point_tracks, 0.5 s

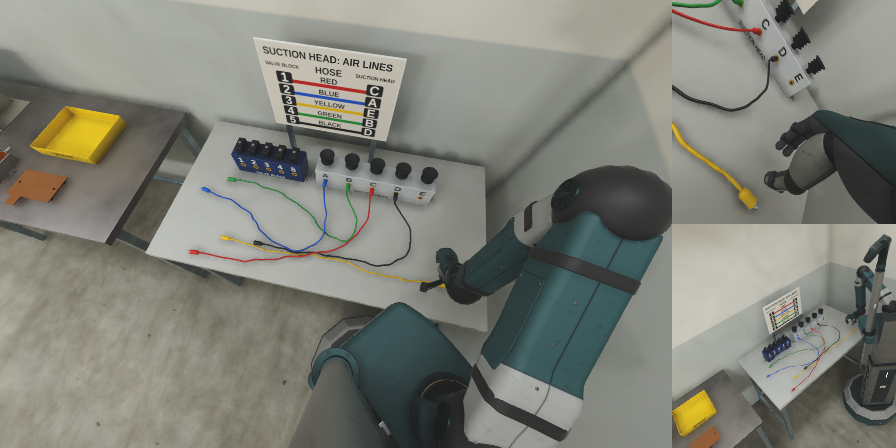R 346 144 846, 19 45 87, 15 -89 43, 35, tips 15 22 125, 23 72 126, 7 72 126. Base. Head 53 66. Camera 924, 0 -41 -91
0: (447.1, 254.3, 0.741)
1: (440.5, 275.0, 0.834)
2: (440.0, 259.0, 0.857)
3: (0.015, 0.022, 0.125)
4: (0.023, 0.072, 0.126)
5: (0.007, 0.072, 0.126)
base: (0.000, 0.000, 0.000)
head: (0.931, 1.151)

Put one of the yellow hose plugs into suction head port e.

0: (466.8, 275.5, 0.733)
1: (452.1, 291.9, 0.832)
2: (457.1, 276.7, 0.850)
3: (0.015, 0.021, 0.125)
4: (0.024, 0.072, 0.125)
5: (0.007, 0.072, 0.125)
